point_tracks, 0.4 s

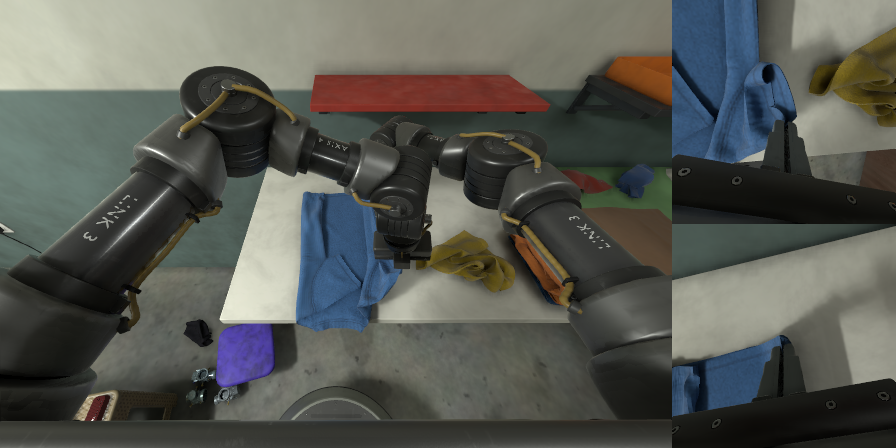R 106 -137 822, -3 15 99, 100 -3 3, 2. L 157 94 574, 23 52 82, 97 -1 -26, 3. Base. Head 0 49. Camera 1391, 0 -66 -75
0: (372.3, 170.3, 0.703)
1: (362.8, 183.2, 0.822)
2: (369.3, 183.1, 0.822)
10: (400.6, 239.1, 0.475)
11: (405.7, 262.6, 0.571)
12: (395.9, 262.3, 0.576)
base: (0.000, 0.000, 0.000)
head: (-0.002, 0.849)

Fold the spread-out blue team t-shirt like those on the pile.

0: (372.3, 170.2, 0.703)
1: (363.0, 183.2, 0.822)
2: (369.0, 183.0, 0.822)
10: (399.7, 233.3, 0.444)
11: (406.6, 256.7, 0.541)
12: (397.0, 256.9, 0.547)
